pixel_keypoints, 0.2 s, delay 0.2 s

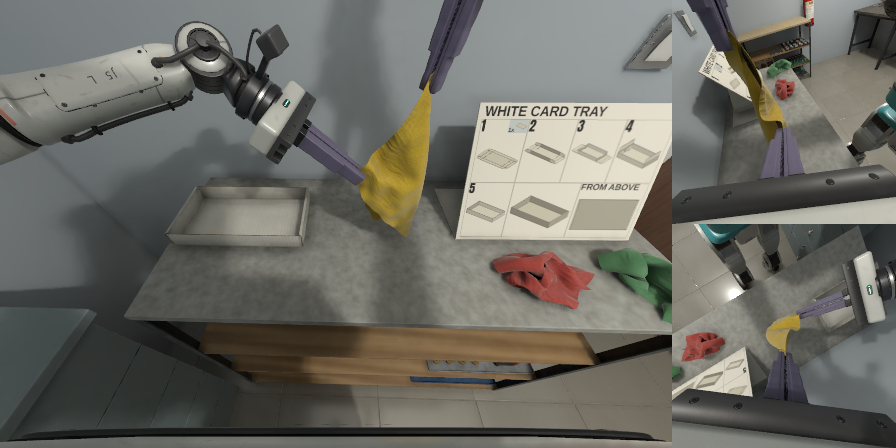R 134 -199 320, -9 60 79, -76 -55 33, 2. L 35 -86 398, 78 49 38, -20 78 -59, 2. Base. Head 0 49. Camera 1349, 0 -66 -75

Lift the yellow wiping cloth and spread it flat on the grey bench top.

R654126572603297565594288561 L460319454511403515513394506 B500500500 E501500
